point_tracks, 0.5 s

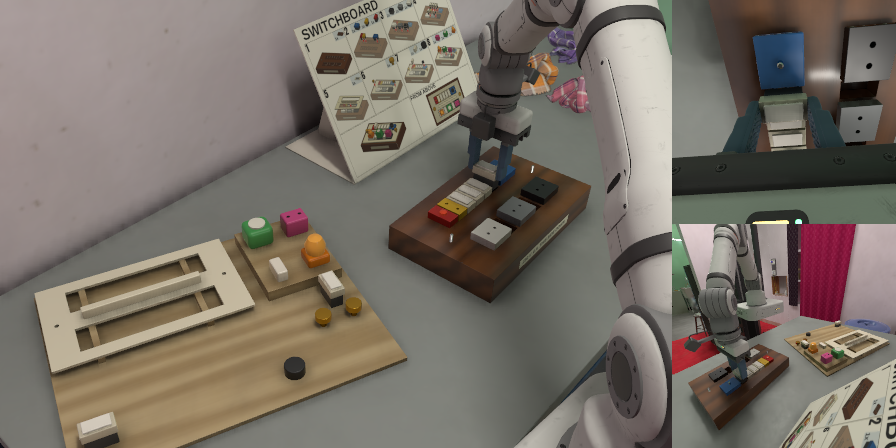R 261 -99 1241, 1 79 62, 75 40 -52, 44. Base. Camera 788, -1 -78 -62
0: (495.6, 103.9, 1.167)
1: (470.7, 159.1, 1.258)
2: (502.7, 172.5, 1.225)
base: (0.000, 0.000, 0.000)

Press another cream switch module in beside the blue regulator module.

0: (494.7, 110.8, 1.175)
1: (472.9, 166.3, 1.263)
2: (498.8, 177.3, 1.236)
